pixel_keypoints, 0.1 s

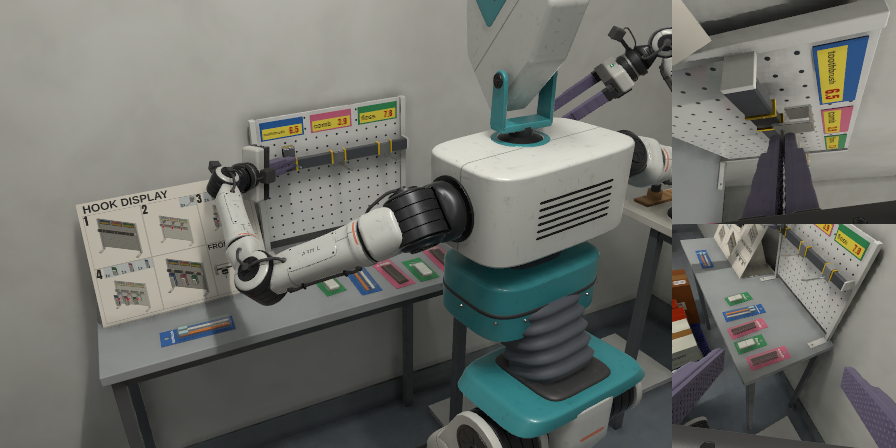R 523 -259 1359, -72 51 47, 22 -48 85, 128. L -119 -158 1483, 51 -27 82, 4 -94 -34, 4. Base. Camera 804, -6 -89 -45

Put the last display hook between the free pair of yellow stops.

L425421503453404504453413502 B500500500
